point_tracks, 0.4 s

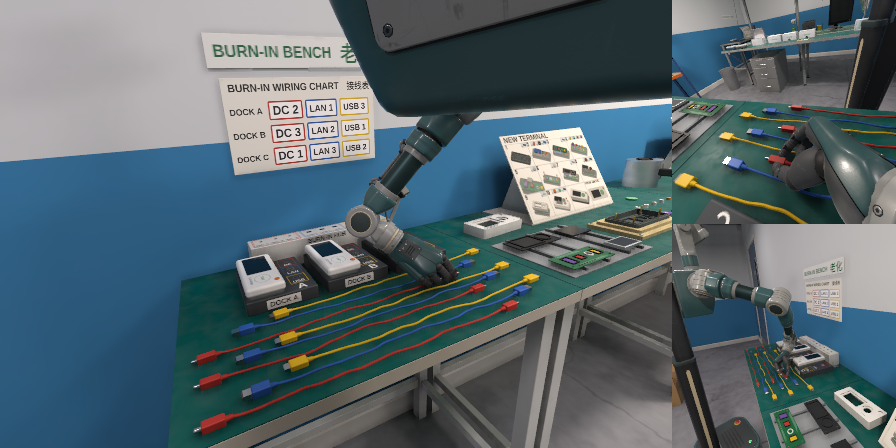R 247 110 687, 69 53 50, 43 25 -87, 0, tips 17 36 124, 16 58 124, 7 44 65, -10 41 57, -21 41 52. Base. Camera 345, -7 -95 -31
0: (416.6, 245.8, 0.628)
1: (443.5, 270.9, 0.696)
2: (450.3, 274.4, 0.678)
3: (0.017, 0.036, 0.124)
4: (0.016, 0.058, 0.124)
5: (0.007, 0.044, 0.065)
6: (-0.010, 0.041, 0.057)
7: (-0.021, 0.041, 0.052)
base: (0.000, 0.000, 0.000)

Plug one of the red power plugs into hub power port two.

0: (411.8, 214.1, 0.602)
1: (437.7, 244.9, 0.673)
2: (444.1, 248.7, 0.656)
3: (0.017, 0.039, 0.123)
4: (0.017, 0.055, 0.123)
5: (0.007, 0.045, 0.063)
6: (-0.011, 0.042, 0.057)
7: (-0.022, 0.042, 0.051)
